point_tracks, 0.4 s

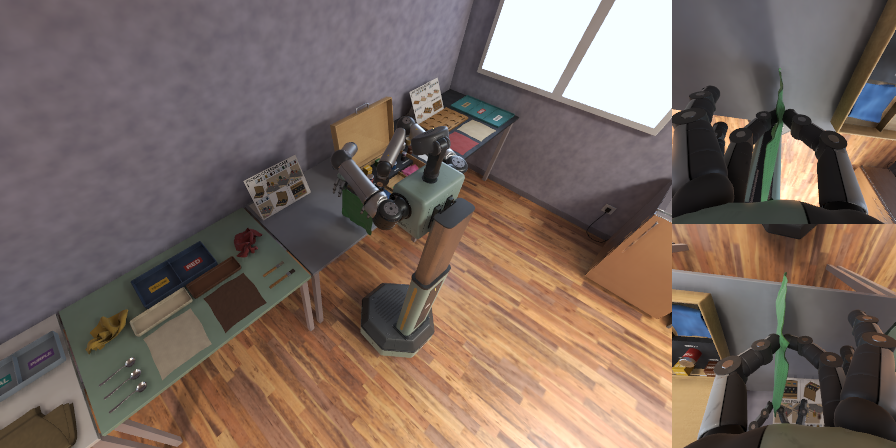R 215 -104 1853, -13 56 82, -59 62 -52, 0, tips 0 -12 143, 23 77 145, 0 4 144, -23 77 145. L 56 -235 1970, 1 65 76, 67 -57 48, 0, tips 0 7 144, 23 -77 145, 0 -6 149, -23 -78 145. Base. Camera 1618, -1 -65 -76
0: (375.9, 192.6, 1.755)
1: (372.0, 204.5, 1.859)
2: (370.2, 206.5, 1.848)
3: (0.000, -0.012, 0.143)
4: (0.023, 0.077, 0.145)
5: (0.000, 0.004, 0.144)
6: (-0.023, 0.077, 0.145)
10: (344.2, 171.1, 1.879)
11: (344.9, 185.0, 1.975)
12: (342.9, 186.7, 1.966)
13: (0.000, 0.007, 0.144)
14: (0.023, -0.077, 0.145)
15: (0.000, -0.006, 0.149)
16: (-0.023, -0.078, 0.145)
base: (0.000, 0.000, 0.000)

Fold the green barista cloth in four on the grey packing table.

0: (375.1, 196.2, 1.772)
1: (371.3, 207.9, 1.875)
2: (369.5, 209.8, 1.864)
3: (0.000, 0.005, 0.134)
4: (0.023, 0.077, 0.146)
5: (0.000, -0.020, 0.129)
6: (-0.023, 0.078, 0.145)
10: (343.9, 174.6, 1.897)
11: (344.6, 188.2, 1.993)
12: (342.6, 189.8, 1.983)
13: (0.000, -0.014, 0.133)
14: (0.023, -0.078, 0.145)
15: (0.000, 0.030, 0.125)
